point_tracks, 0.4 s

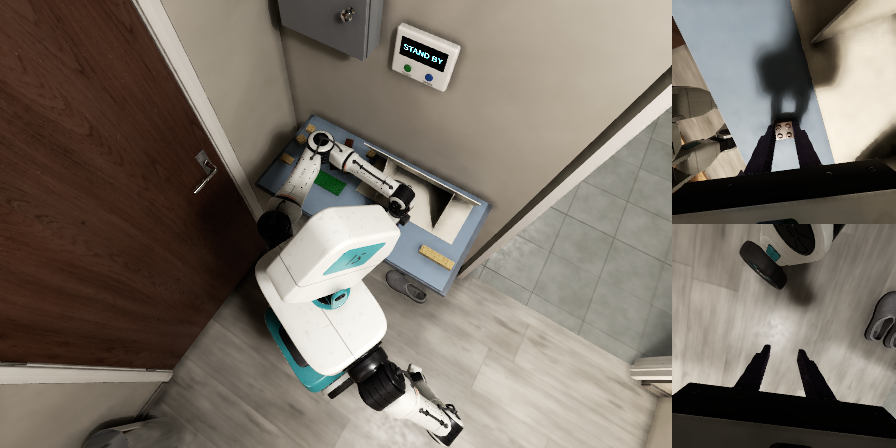R 295 678 1539, 2 40 92, 42 -83 35, 50. L 207 18 1331, 2 39 92, 70 -67 27, 31. Base. Camera 2128, -2 -40 -92
0: (408.3, 381.0, 1.429)
1: (400.7, 388.9, 1.527)
2: (406.6, 372.8, 1.552)
10: (395.1, 214.6, 1.221)
11: (395.1, 223.4, 1.338)
12: (386.2, 232.6, 1.325)
base: (0.000, 0.000, 0.000)

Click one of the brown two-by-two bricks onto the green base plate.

0: (408.3, 381.0, 1.429)
1: (400.7, 388.9, 1.527)
2: (406.6, 372.8, 1.551)
10: (390.0, 207.1, 1.202)
11: (387.7, 219.5, 1.315)
12: (384.2, 223.2, 1.309)
